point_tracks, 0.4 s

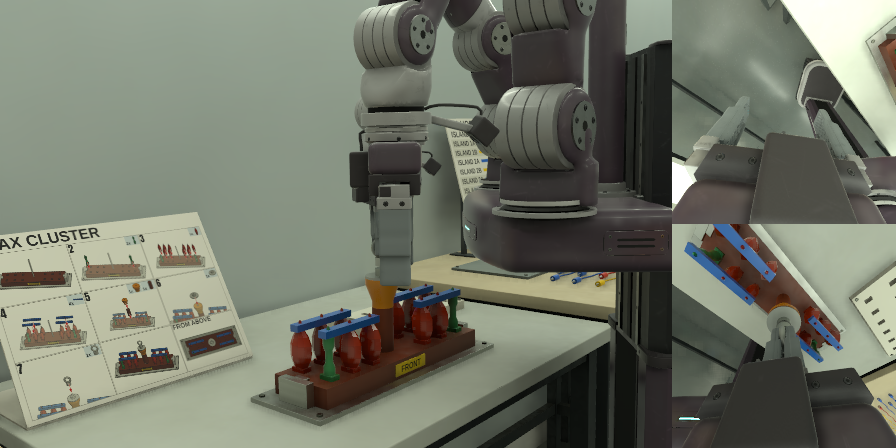R 77 38 1185, 3 99 13, -22 -12 97, 8. L 63 39 722, 2 99 13, 13 -13 98, 94. Base. Camera 1222, -3 -99 -12
0: (379.4, 174.2, 1.170)
1: (383.4, 247.1, 1.172)
2: (378.8, 244.7, 1.199)
10: (395.2, 143.4, 0.706)
11: (398.9, 252.0, 0.778)
12: (394.2, 273.0, 0.666)
base: (0.000, 0.000, 0.000)

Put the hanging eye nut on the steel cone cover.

0: (379.5, 175.7, 1.170)
1: (377.5, 248.3, 1.177)
2: (383.7, 246.5, 1.194)
10: (395.0, 143.1, 0.707)
11: (398.8, 251.7, 0.778)
12: (394.0, 272.7, 0.666)
